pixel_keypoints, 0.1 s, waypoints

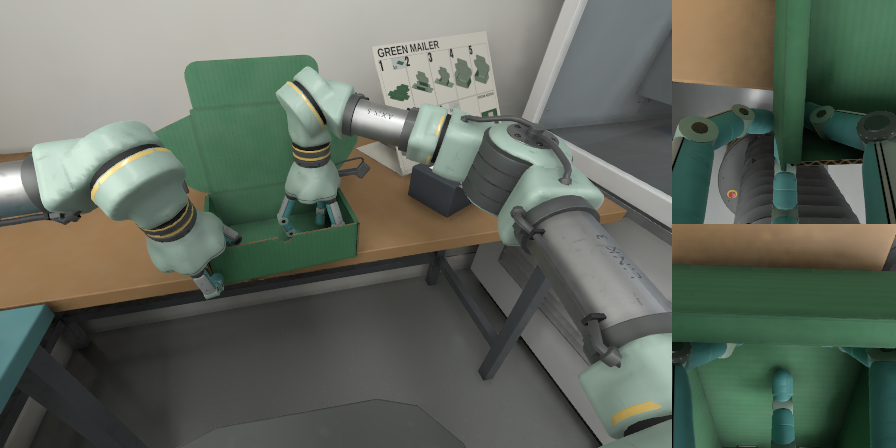R -38 13 603, 0 77 63, -20 62 -76, 46, tips 0 -34 145, 25 15 145, -28 14 145. L -189 78 502, 2 54 84, 64 -65 40, 13, tips 0 19 144, 11 -10 143, -9 -4 139. Base. Camera 401, 0 -78 -62

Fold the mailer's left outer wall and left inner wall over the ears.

R476434513484497514474535505t500498501i506503502m498503502 L344505511383560502367576508t500500499i501500500m500499500 B500500500
